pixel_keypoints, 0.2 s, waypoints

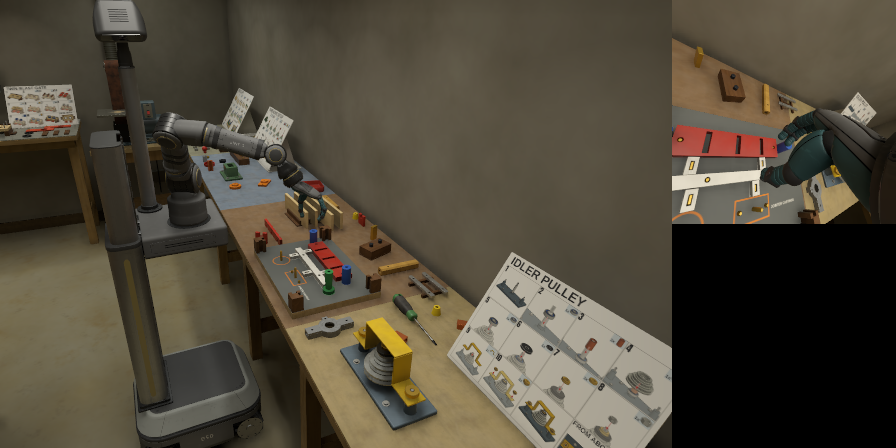R -77 -27 1404, -3 91 41, 97 12 -20, 44, tips 13 11 105, 18 67 105, 4 68 106. Base. Camera 765, 2 -91 -42

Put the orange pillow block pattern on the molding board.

R467414542456466538478468544t500500500i499501500m500500500 B500500500
